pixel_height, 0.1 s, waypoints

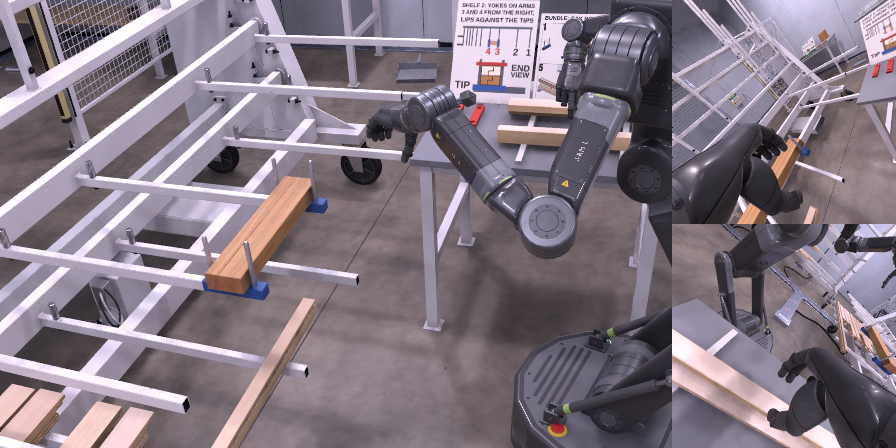R 591 956 1955, 0 100 0, -34 0 -94, 46, tips 15 16 124, 24 77 125, 6 77 125, -10 40 66, -22 39 60. L 51 726 1404, -17 94 30, 44 34 -83, 60, tips 15 -9 124, 21 -84 125, 4 -84 125, -12 -85 122, -27 -87 109. Base. Camera 1076, -6 54 84, 99 10 0

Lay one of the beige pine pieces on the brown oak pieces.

R573123080499501500501t500500500i500500500m500500500r500500500l500500500 L394144351501500500500 B500500499
